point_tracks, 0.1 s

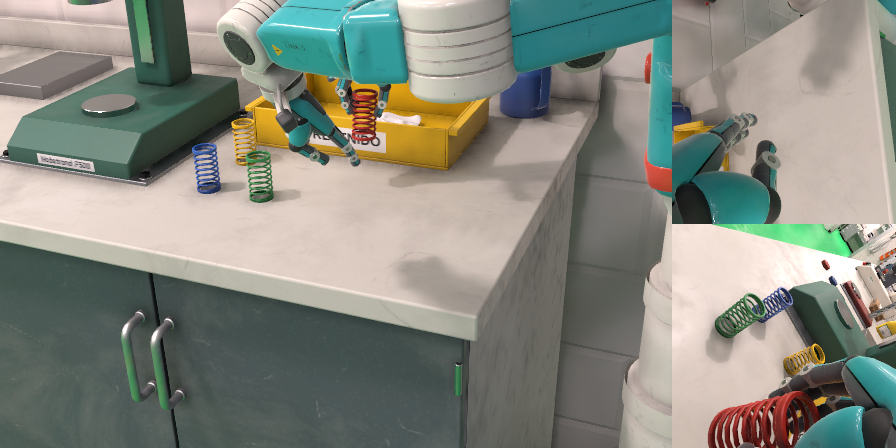R 35 -146 1104, -1 89 46, -97 -13 22, 25, tips 12 13 82, 14 47 82, 3 47 82, -8 45 80, -21 83 54. L -42 -56 877, -34 78 53, -84 1 -54, 34, tips 21 -54 59, 18 -95 63, 3 -102 67, -6 -25 39, -14 -25 36. Camera 1324, -4 -89 -45
0: (365.1, 12.8, 1.049)
1: (380.0, 109.3, 1.099)
2: (345.5, 105.9, 1.109)
3: (0.012, 0.013, 0.082)
4: (0.014, 0.047, 0.082)
5: (0.003, 0.047, 0.082)
6: (-0.008, 0.045, 0.080)
7: (-0.021, 0.083, 0.054)
10: (333.1, 62.5, 0.813)
11: (269.4, 166.1, 0.862)
12: (315.8, 167.7, 0.891)
13: (0.021, -0.054, 0.059)
14: (0.018, -0.095, 0.063)
15: (0.003, -0.102, 0.067)
16: (-0.006, -0.025, 0.039)
17: (-0.014, -0.025, 0.036)

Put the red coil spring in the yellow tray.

0: (380.0, -10.2, 1.061)
1: (388.4, 85.8, 1.113)
2: (365.6, 83.5, 1.120)
3: (0.012, 0.030, 0.077)
4: (0.013, 0.041, 0.080)
5: (0.003, 0.037, 0.078)
6: (-0.008, 0.046, 0.080)
10: (333.2, 62.6, 0.813)
11: (269.5, 166.2, 0.862)
12: (315.8, 167.8, 0.891)
13: (0.020, -0.055, 0.059)
14: (0.018, -0.094, 0.064)
15: (0.004, -0.101, 0.068)
